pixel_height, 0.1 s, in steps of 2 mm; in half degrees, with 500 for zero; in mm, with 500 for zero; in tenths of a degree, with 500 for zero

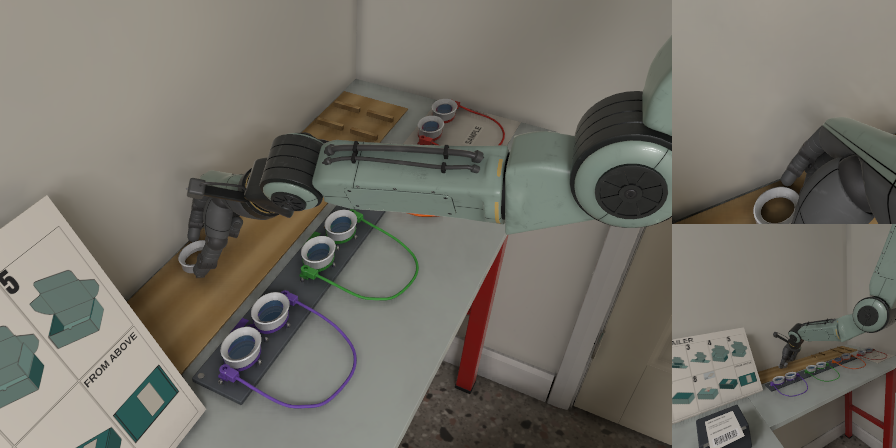R -195 650 686, -43 89 -13, -28 0 96, 34, tips 19 19 148, 19 93 150, 8 52 90, -13 49 80. Base. Camera 1428, 0 66 75, 100 0 0

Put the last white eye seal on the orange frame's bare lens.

R198249387500500500501t500500500i500500500m500501500r500500500 B500500500
